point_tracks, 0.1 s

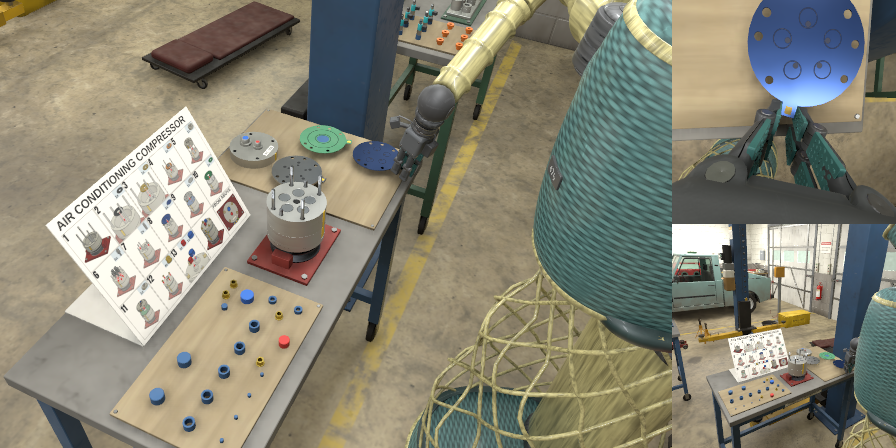R 179 -145 1563, -24 59 77, 66 -48 58, 17. Camera 991, 7 -72 -69
0: (418.6, 135.8, 1.471)
1: (398.7, 171.0, 1.552)
2: (407.0, 165.0, 1.574)

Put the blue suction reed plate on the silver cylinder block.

0: (419.1, 134.9, 1.469)
1: (400.9, 168.7, 1.555)
2: (405.4, 165.5, 1.567)
